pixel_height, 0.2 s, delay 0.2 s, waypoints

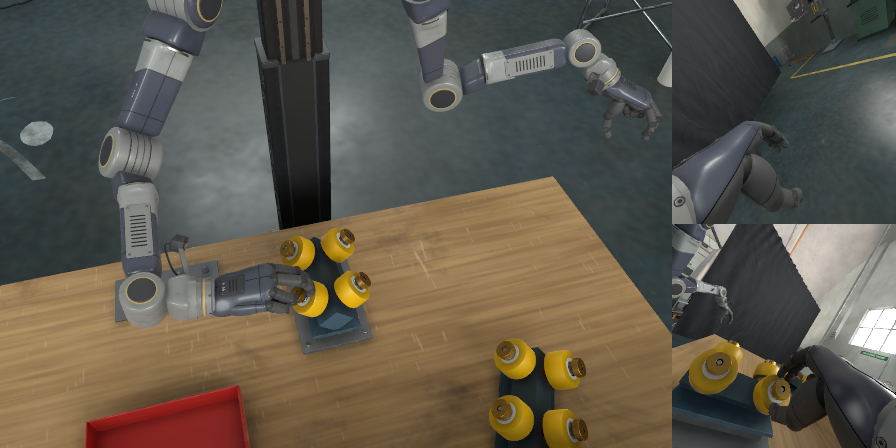R -69 746 485, 68 71 18, 72 -70 2, 38, tips 15 20 124, 24 73 125, 6 73 126, -10 40 66, -21 39 59. L 665 789 945, 20 97 -14, -94 23 26, 62, tips 15 -8 124, 24 -85 125, 6 -85 125, -10 -40 67, -21 -39 59. Base. Camera 870, 0 76 65, 100 0 0

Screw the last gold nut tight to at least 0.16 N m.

R295293123454453488499t500500500m500500500r500500500l500500500 L626133080500500500499t500500500i500501500m500500500r500500500l500500500 B500500500
